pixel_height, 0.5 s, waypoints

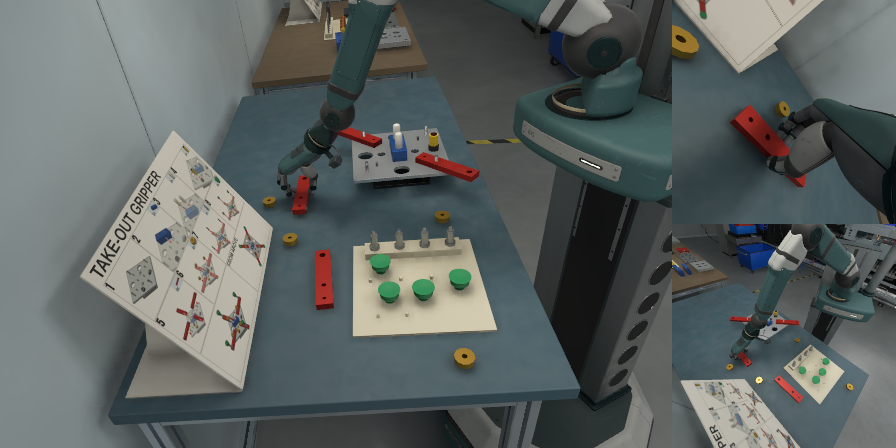R -154 618 981, 1 98 20, -100 0 6, 27, tips 15 24 124, 25 65 125, 6 66 125. Base. Camera 642, -7 59 80, 99 11 0

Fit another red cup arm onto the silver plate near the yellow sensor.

R318154118500504499485t502519495i498489497m500492497
